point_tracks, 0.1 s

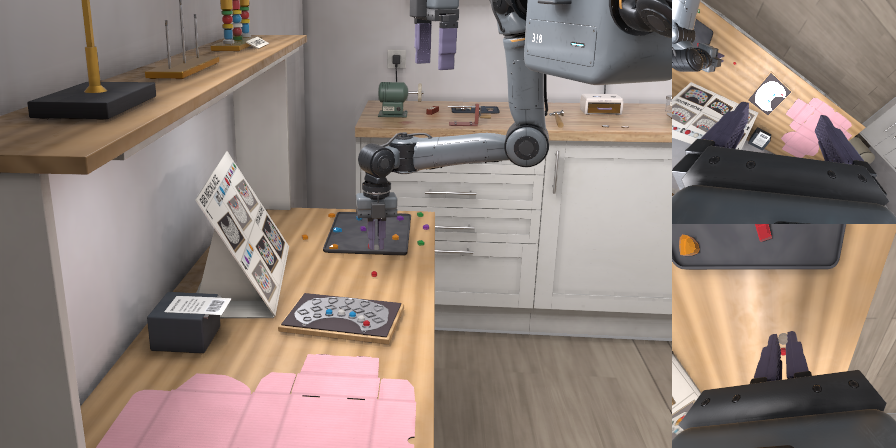R 99 47 1848, 1 95 32, 100 -3 5, 12. L 183 -306 1411, 1 95 32, 30 31 -90, 94. Base. Camera 709, -1 -95 -32
0: (375.6, 195.2, 1.809)
1: (368.8, 242.5, 1.847)
2: (382.0, 242.1, 1.849)
10: (435.4, -8.4, 1.373)
11: (446.5, 62.4, 1.360)
12: (421.0, 55.7, 1.463)
base: (0.000, 0.000, 0.000)

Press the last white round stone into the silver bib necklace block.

0: (358.1, 200.6, 1.762)
1: (353.8, 248.7, 1.802)
2: (362.1, 248.9, 1.800)
